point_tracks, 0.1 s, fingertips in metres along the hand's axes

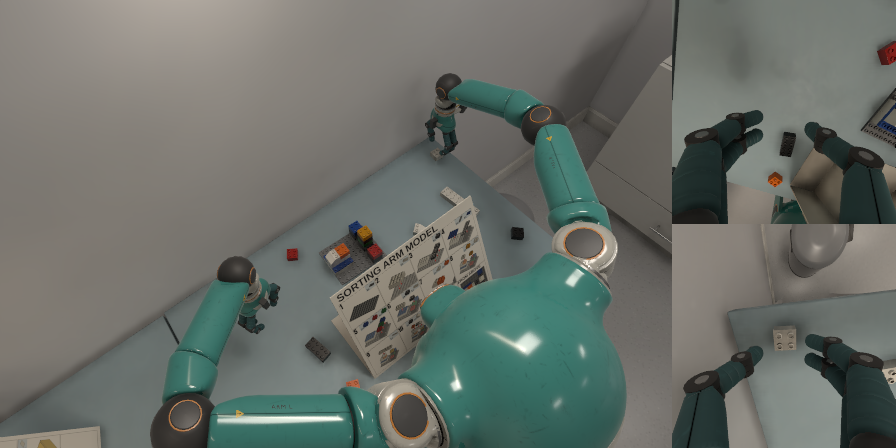R 332 -260 1366, 9 51 86, 53 70 -47, 46, tips 0 -32 146, 12 31 147, -12 31 146. L -173 217 1032, 9 50 86, 55 -74 38, 46, tips 0 32 146, 12 -31 147, -12 -31 147. Base. Camera 1932, -9 -51 -86
0: (442.4, 115.9, 1.263)
1: (431.1, 136.6, 1.382)
2: (444.3, 149.1, 1.351)
3 thumb: (0.000, -0.032, 0.146)
4 index: (0.012, 0.031, 0.147)
5 middle: (-0.012, 0.031, 0.146)
10: (251.1, 294.1, 0.929)
11: (272.2, 300.8, 1.044)
12: (255.7, 322.9, 1.020)
13 thumb: (0.000, 0.032, 0.146)
14 index: (0.012, -0.031, 0.147)
15 middle: (-0.012, -0.031, 0.147)
base: (0.000, 0.000, 0.000)

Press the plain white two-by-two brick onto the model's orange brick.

0: (442.0, 118.0, 1.270)
1: (430.8, 138.3, 1.388)
2: (443.9, 150.8, 1.358)
5 middle: (-0.012, 0.030, 0.146)
10: (251.0, 294.1, 0.929)
11: (272.1, 300.9, 1.044)
12: (255.7, 322.8, 1.020)
14 index: (0.012, -0.030, 0.147)
